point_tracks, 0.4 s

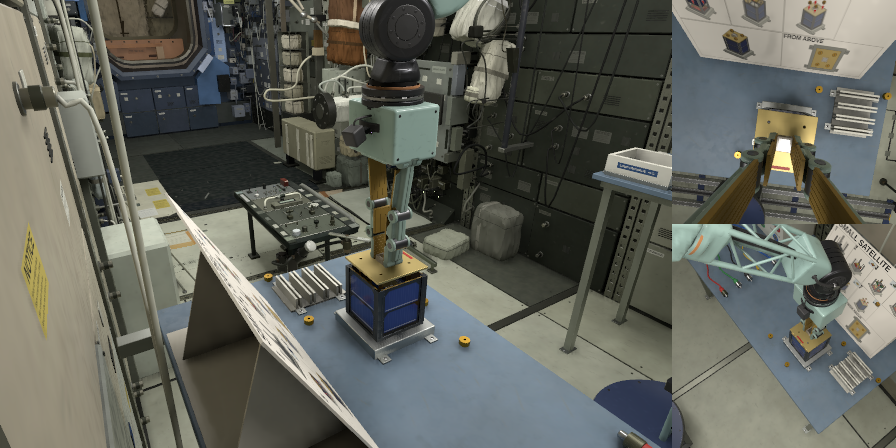R 85 40 737, 1 91 42, -50 -36 79, 24. Camera 1327, -1 -91 -42
0: (388.3, 178.9, 0.687)
1: (393.5, 252.2, 0.720)
2: (378.1, 241.8, 0.755)

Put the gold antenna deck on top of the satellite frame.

0: (388.4, 182.8, 0.690)
1: (391.5, 254.3, 0.727)
2: (379.9, 246.3, 0.753)
